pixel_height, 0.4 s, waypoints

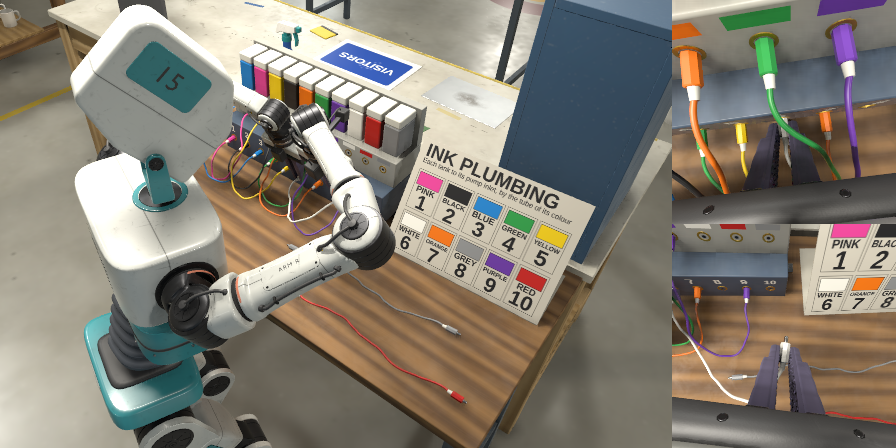R 40 861 1011, 27 93 26, 69 0 -73, 13. L -68 1010 1271, 22 93 28, 79 0 -61, 13. Base. Camera 1071, 2 69 73, 100 -3 0

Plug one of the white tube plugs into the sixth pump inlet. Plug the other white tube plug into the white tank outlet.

R340195210500500500487 L299173062501500498487 B500500500
